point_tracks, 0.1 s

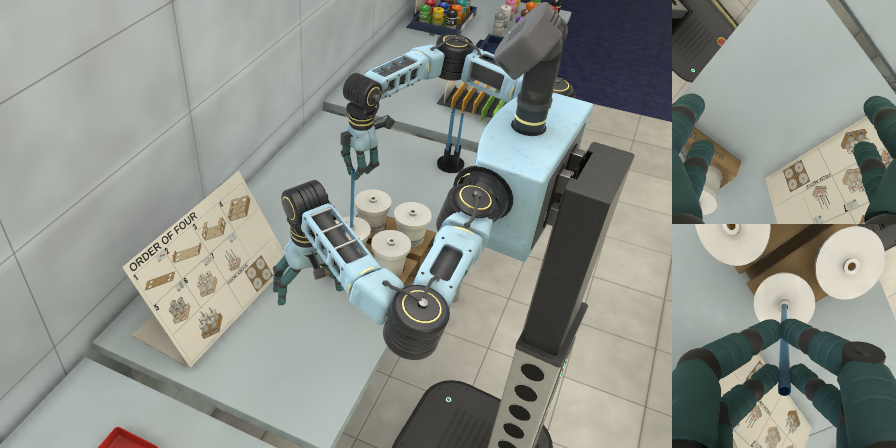R 59 -133 1655, 0 75 66, 51 57 -65, 0, tips 18 -9 131, 19 5 131, -19 11 131, -19 -10 131. L -56 126 1357, 0 75 66, -95 21 -24, 105, tips 18 60 131, 19 -60 131, -19 -60 131, -19 61 131. Base. Camera 1325, 0 -75 -66
0: (360.3, 128.0, 1.575)
1: (356.8, 167.0, 1.661)
2: (361.1, 171.2, 1.648)
3: (0.018, -0.009, 0.131)
4: (0.019, 0.005, 0.131)
5: (-0.019, 0.011, 0.131)
6: (-0.019, -0.010, 0.131)
10: (305.7, 241.8, 1.277)
11: (277.4, 292.4, 1.342)
12: (336.6, 278.1, 1.372)
13: (0.018, 0.060, 0.131)
14: (0.019, -0.060, 0.131)
15: (-0.019, -0.060, 0.131)
16: (-0.019, 0.061, 0.131)
base: (0.000, 0.000, 0.000)

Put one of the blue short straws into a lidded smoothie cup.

0: (360.4, 144.1, 1.606)
1: (356.7, 181.6, 1.692)
2: (360.9, 185.9, 1.679)
3: (0.018, -0.007, 0.129)
4: (0.019, 0.001, 0.129)
5: (-0.019, 0.005, 0.129)
6: (-0.019, -0.005, 0.129)
10: (305.6, 241.8, 1.277)
11: (277.3, 292.5, 1.342)
12: (336.4, 278.2, 1.372)
